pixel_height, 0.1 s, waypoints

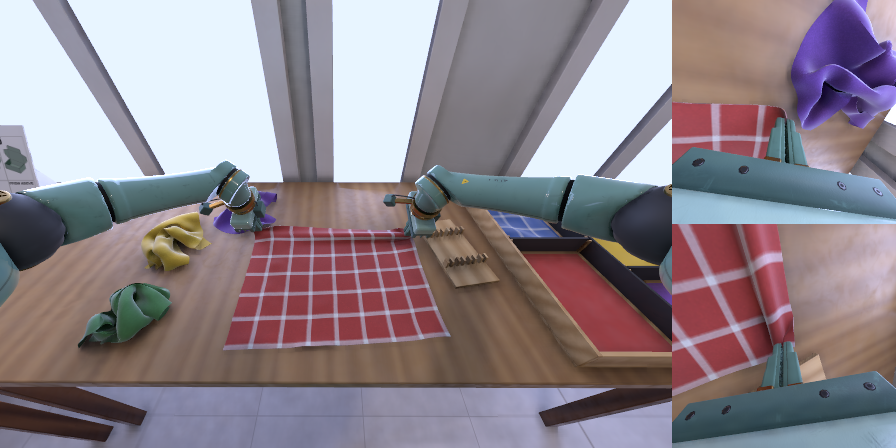R 211 457 478, -1 94 35, -1 -35 94, 2. L -231 453 494, 0 94 35, -1 -35 94, 2. Base. Head 0 42. Camera 498, 0 67 74, 100 0 0

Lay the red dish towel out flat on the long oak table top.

R407229034495500499498 L259226034496500500498 B500500500 E501500
